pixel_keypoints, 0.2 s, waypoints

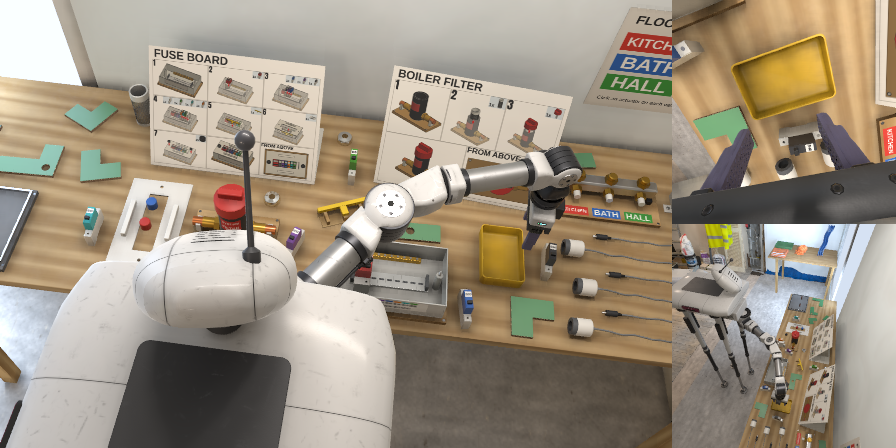R 424 14 1510, -5 56 83, 20 -81 56, 68. Base. Camera 2237, 5 -56 -83

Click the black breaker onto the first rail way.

R706460500689533500691484500 B500499500
